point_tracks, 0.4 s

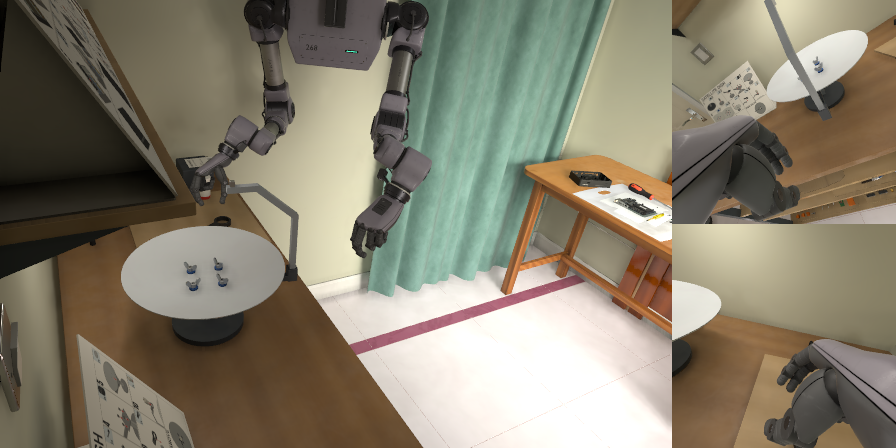R -361 -69 1464, 5 99 15, -96 9 -27, 43, tips 15 18 125, 23 76 126, 5 76 126, -11 40 66, -27 38 59. L 74 59 1214, -9 86 50, 74 -28 61, 23, tips 15 -28 124, 22 -66 125, 5 -65 125, -11 -40 66, -27 -38 60. Base. Camera 857, 9 -86 -50
0: (206.9, 157.6, 1.445)
1: (221.7, 198.5, 1.472)
2: (199.4, 200.2, 1.455)
3: (0.015, 0.018, 0.125)
4: (0.023, 0.076, 0.126)
5: (0.005, 0.076, 0.126)
6: (-0.011, 0.040, 0.066)
7: (-0.027, 0.038, 0.059)
10: (371.9, 203.3, 1.155)
11: (372.0, 244.6, 1.228)
12: (359.3, 250.1, 1.201)
13: (0.015, -0.028, 0.124)
14: (0.022, -0.066, 0.125)
15: (0.005, -0.065, 0.125)
16: (-0.011, -0.040, 0.066)
17: (-0.027, -0.038, 0.060)
base: (0.000, 0.000, 0.000)

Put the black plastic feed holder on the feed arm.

0: (207.2, 165.2, 1.478)
1: (217.7, 205.5, 1.514)
2: (199.0, 202.3, 1.530)
10: (371.8, 203.3, 1.155)
11: (371.9, 244.6, 1.228)
12: (359.3, 250.1, 1.201)
16: (-0.012, -0.040, 0.066)
